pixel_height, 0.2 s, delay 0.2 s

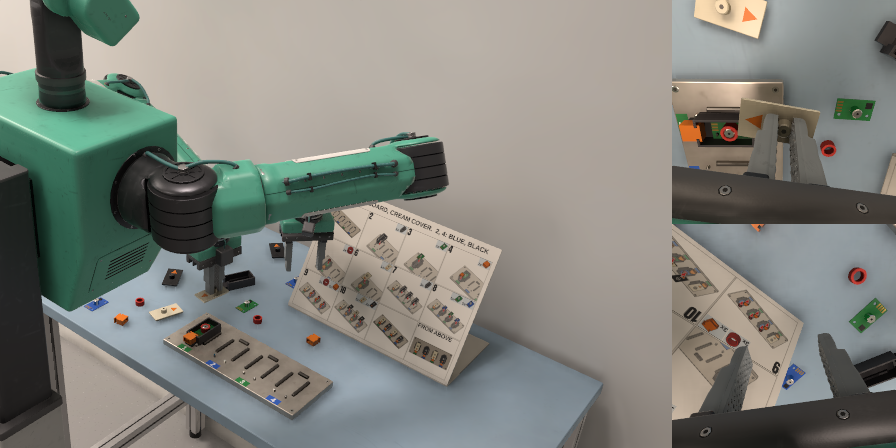R 10 996 1563, -1 100 1, -98 0 -21, 58. L -180 1035 1510, 0 100 0, 72 0 69, 11. Base. Camera 1126, 4 49 87, 100 -8 0

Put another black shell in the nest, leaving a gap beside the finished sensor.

R268245117500509501500 L204311071500482500489 B500500500
